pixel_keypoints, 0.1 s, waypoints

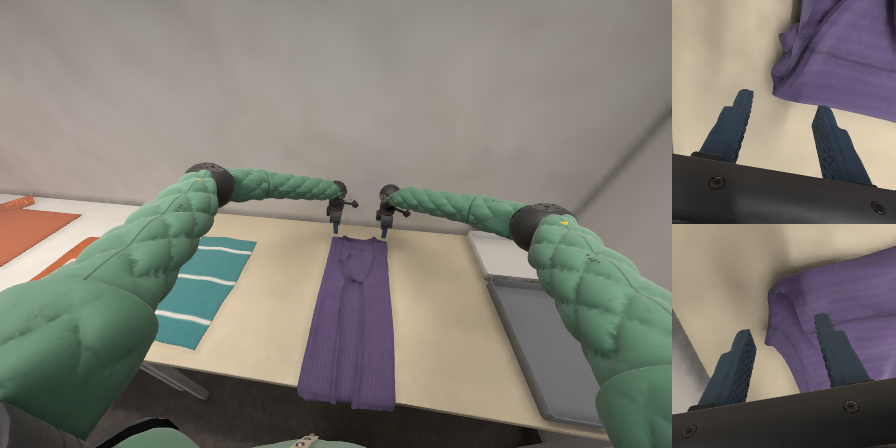R 225 36 1064, 0 75 66, -13 65 -75, 48. L 3 16 1087, 0 75 66, -14 66 -74, 48. Base. Camera 822, 0 -75 -66

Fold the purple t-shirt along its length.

R549485513545506517546523508 L500479514499516507501499517 B500500500
